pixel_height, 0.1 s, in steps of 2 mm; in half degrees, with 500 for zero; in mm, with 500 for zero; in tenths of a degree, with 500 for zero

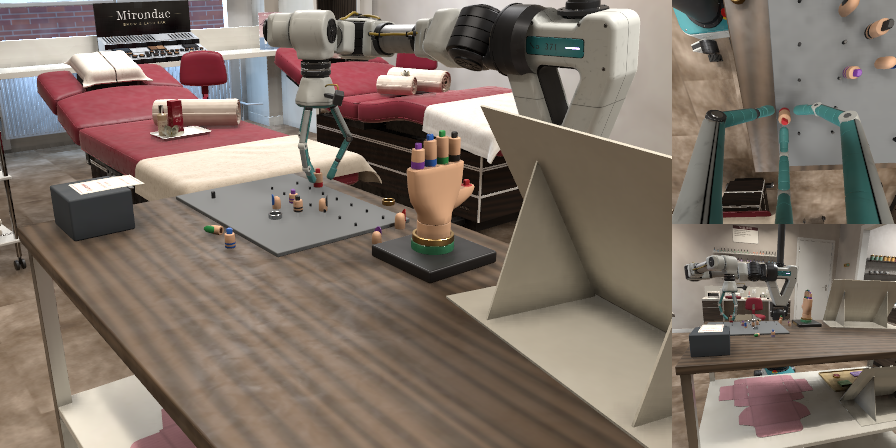R -43 391 1435, 0 100 0, -100 0 -5, 34, tips 0 -23 199, 20 12 199, -20 12 200. Base. Camera 1285, -1 33 94, 100 2 0

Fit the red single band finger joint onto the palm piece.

R317173448500500500498t500502500i498499500m503498499 B500500500
